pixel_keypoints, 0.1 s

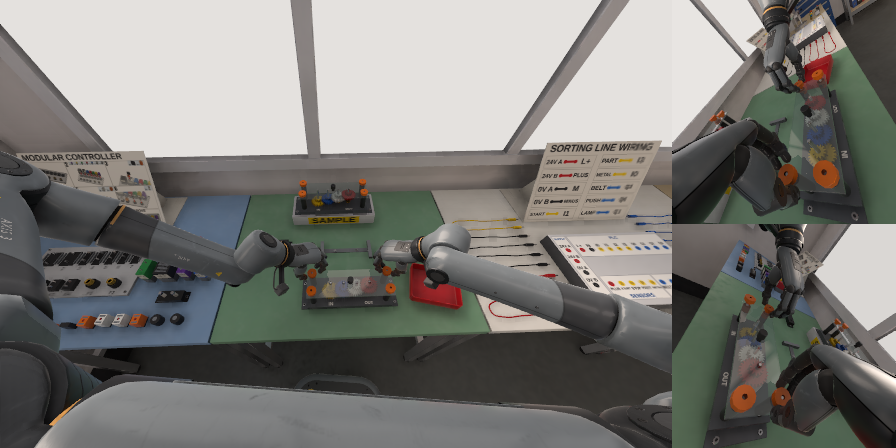R 153 137 667, 0 64 77, -86 -39 32, 21, tips 16 28 124, 25 66 125, 6 65 124, -13 42 57. L -72 142 662, -1 62 79, -83 44 -35, 32, tips 17 -23 124, 26 -71 125, 6 -70 124, -13 -40 67. Base. Camera 1505, 0 -62 -78

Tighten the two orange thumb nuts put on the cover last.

R558534500553572501547562501t502509497i500495499m500497498r500500500 L471539499470579497479562503t500498500i500501500m500501500r500500500 B500500500
